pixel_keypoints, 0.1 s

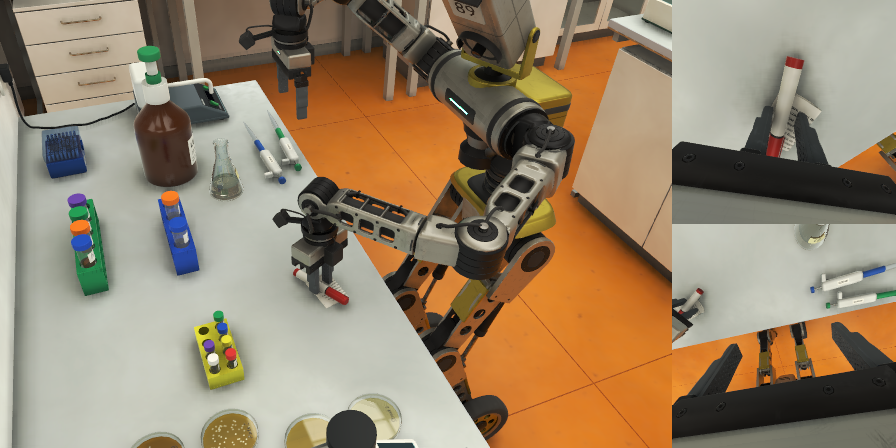R -91 -260 1238, -2 77 64, -37 -60 71, 110. L -31 117 1189, 0 78 63, 65 -47 59, 28. Camera 871, 2 -77 -64

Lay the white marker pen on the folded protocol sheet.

R454231500 L483517500492576500476595500
